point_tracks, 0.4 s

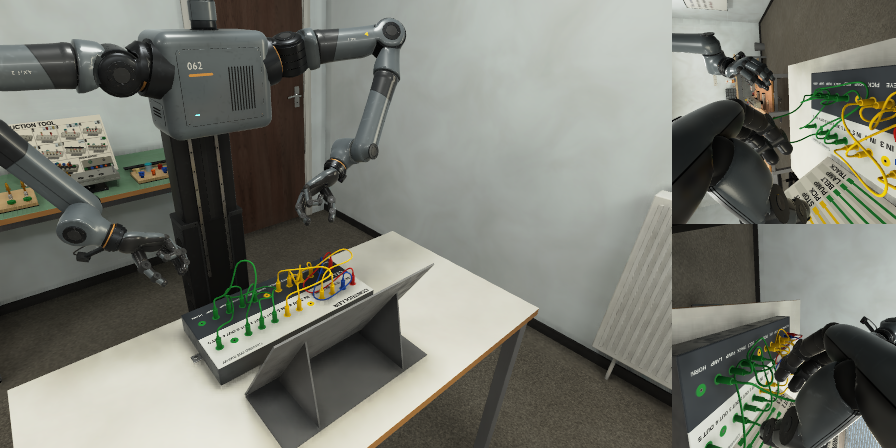R -394 120 964, 63 78 3, 46 -40 80, 40, tips 17 19 124, 26 75 125, 6 75 125, -13 40 67. L -46 -16 1088, 14 93 -33, 98 -8 20, 48, tips 17 -14 124, 26 -79 125, 6 -79 125, -13 -40 67. Base. Camera 763, 2 -89 -46
0: (138.5, 234.2, 0.960)
1: (160.6, 279.6, 0.940)
2: (180.1, 267.2, 0.988)
3: (0.017, 0.019, 0.124)
4: (0.026, 0.075, 0.125)
5: (0.006, 0.075, 0.125)
6: (-0.013, 0.040, 0.067)
10: (312.4, 177.6, 1.128)
11: (330.3, 216.3, 1.095)
12: (305.5, 218.2, 1.081)
13: (0.017, -0.014, 0.124)
14: (0.026, -0.079, 0.125)
15: (0.006, -0.079, 0.125)
16: (-0.013, -0.040, 0.067)
base: (0.000, 0.000, 0.000)

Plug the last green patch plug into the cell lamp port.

0: (116.0, 225.8, 0.918)
1: (135.5, 274.2, 0.889)
2: (162.2, 259.1, 0.944)
3: (0.017, 0.013, 0.124)
4: (0.026, 0.080, 0.125)
5: (0.006, 0.080, 0.125)
10: (322.1, 173.0, 1.143)
11: (341.5, 211.0, 1.111)
12: (312.9, 213.0, 1.097)
13: (0.017, -0.010, 0.124)
14: (0.027, -0.084, 0.125)
15: (0.006, -0.084, 0.125)
